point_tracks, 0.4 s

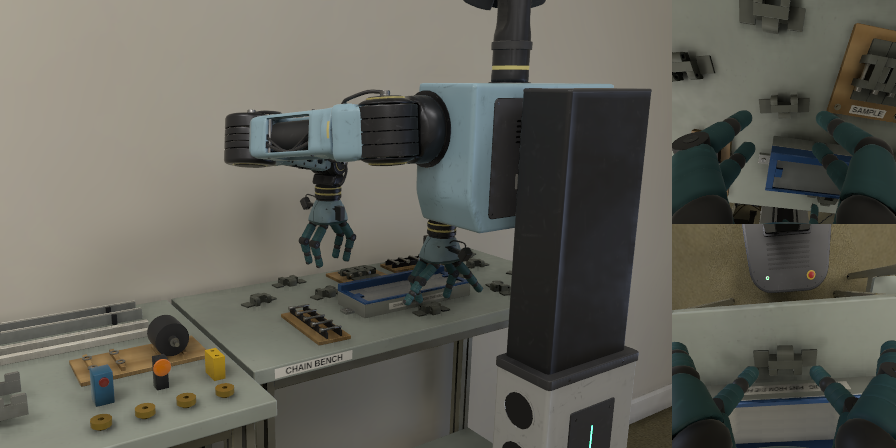R 215 154 1365, -1 98 22, -88 9 -46, 112, tips 19 -92 115, 19 92 115, -19 36 131, -19 -35 131. L -19 75 1471, -1 98 22, 76 -14 64, 61, tips 19 39 131, 19 -39 131, -19 -39 131, -19 39 131. Base. Camera 483, 1 -98 -22
0: (440.1, 240.7, 1.339)
1: (462.3, 291.7, 1.396)
2: (411.6, 300.9, 1.334)
3: (0.019, -0.092, 0.115)
4: (0.019, 0.092, 0.115)
5: (-0.019, 0.036, 0.131)
6: (-0.019, -0.035, 0.131)
10: (327.0, 203.9, 1.445)
11: (340.3, 253.0, 1.497)
12: (312.7, 259.1, 1.445)
13: (0.019, 0.039, 0.131)
14: (0.019, -0.039, 0.131)
15: (-0.019, -0.039, 0.131)
16: (-0.019, 0.039, 0.131)
base: (0.000, 0.000, 0.000)

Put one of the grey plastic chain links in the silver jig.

0: (439.6, 243.7, 1.341)
1: (461.7, 294.5, 1.398)
2: (411.1, 303.8, 1.337)
6: (-0.019, -0.036, 0.131)
10: (327.1, 203.8, 1.445)
11: (340.4, 253.0, 1.497)
12: (312.6, 259.1, 1.445)
